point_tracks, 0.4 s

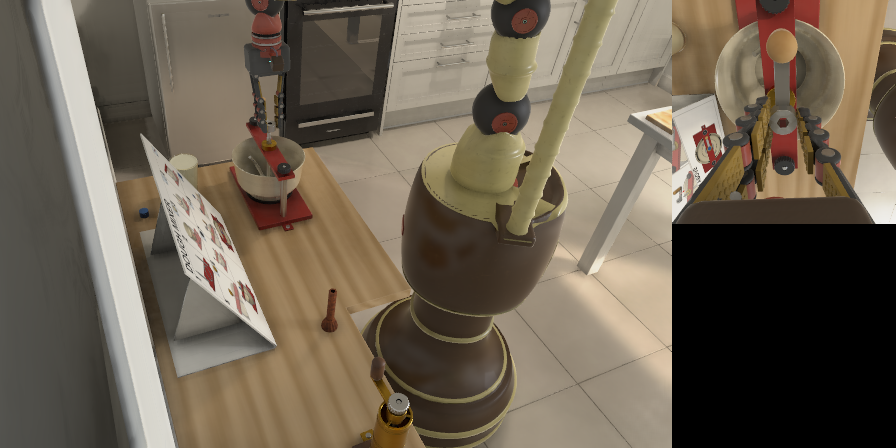R -155 -244 1317, -3 81 59, 91 -22 34, 25. Base. Camera 912, 7 -75 -66
0: (266.9, 69.9, 1.246)
1: (260.0, 120.8, 1.309)
2: (278.1, 117.9, 1.324)
base: (0.000, 0.000, 0.000)

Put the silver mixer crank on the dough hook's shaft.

0: (265.5, 72.9, 1.250)
1: (264.0, 122.7, 1.318)
2: (272.0, 121.3, 1.325)
